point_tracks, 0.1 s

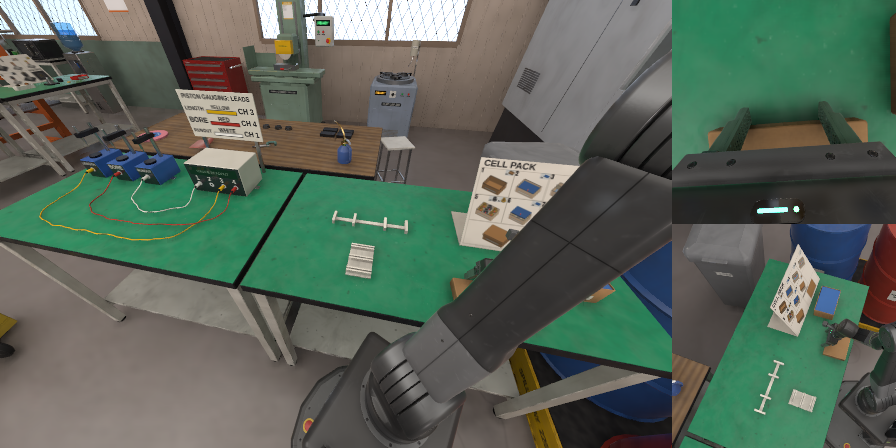R 441 163 669, 7 41 91, 98 12 -13, 80. Base. Camera 602, 0 -73 -68
0: (508.3, 268.6, 0.559)
1: (465.1, 275.1, 0.675)
2: (500.8, 280.2, 0.662)
base: (0.000, 0.000, 0.000)

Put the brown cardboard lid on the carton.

0: (511.6, 276.1, 0.544)
1: (467.0, 281.3, 0.660)
2: (503.8, 287.1, 0.646)
base: (0.000, 0.000, 0.001)
